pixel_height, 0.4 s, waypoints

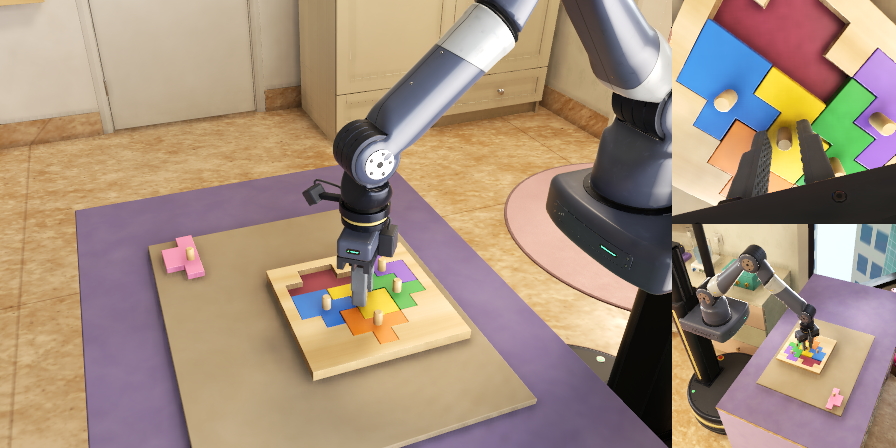R 39 579 727, 0 100 0, 29 0 96, 26. Base. Camera 621, 0 54 84, 100 0 0

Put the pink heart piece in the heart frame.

R343267073501495504500 B500500500
